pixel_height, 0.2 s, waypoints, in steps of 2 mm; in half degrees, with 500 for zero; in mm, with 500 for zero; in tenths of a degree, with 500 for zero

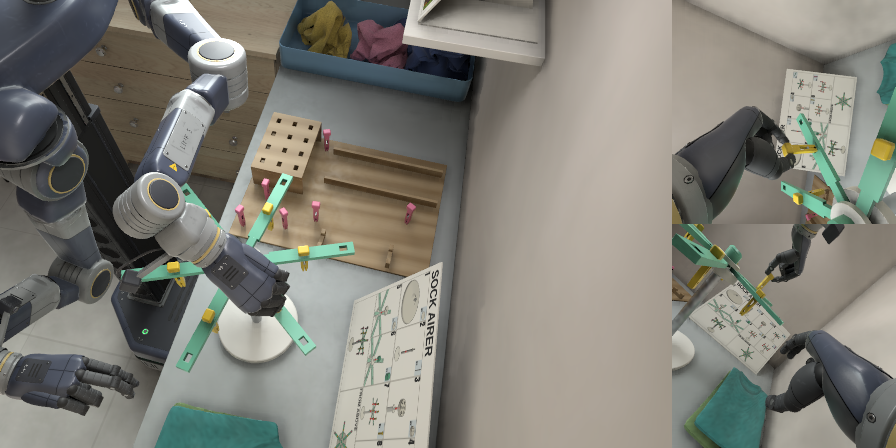R -332 842 187, 56 81 -17, 82 -57 0, 70, tips 15 4 125, 24 89 126, 6 89 125, -10 40 66, -21 39 60. L -75 729 308, 40 87 28, -62 4 78, 7, tips 15 -30 124, 16 -61 125, 7 -44 66, -10 -42 59, -21 -40 54. Base. Camera 1893, 3 86 51, 100 -3 0

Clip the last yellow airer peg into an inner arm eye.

R110390526500500500501t500500500i500500500m500500500r500500500l500500500 L272294580500500500493t501496499i501505499m500500500r500500500l500500500 B500500500
